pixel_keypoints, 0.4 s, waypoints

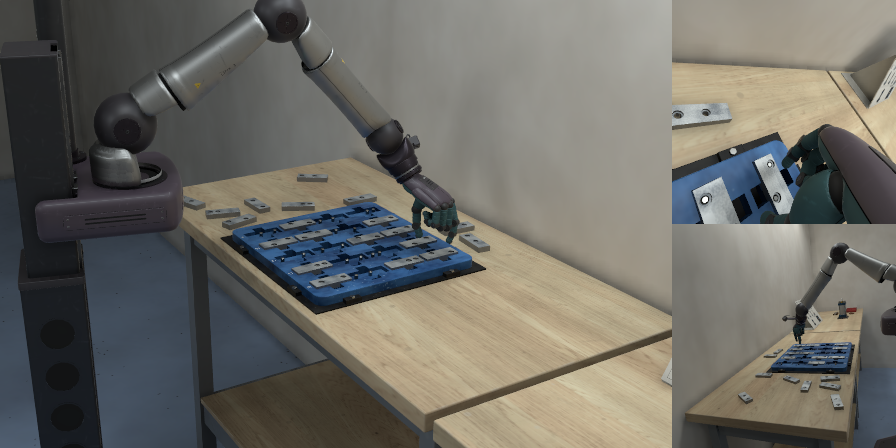R 208 23 1991, -1 93 37, 90 16 -39, 33, tips 15 13 124, 15 80 125, 6 43 74, -10 40 66, -21 39 60. Base. Camera 810, 0 -93 -37

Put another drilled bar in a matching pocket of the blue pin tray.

R628421531616500523636497537t500500500i500500500m500500500r500500500l500500500 B500501500
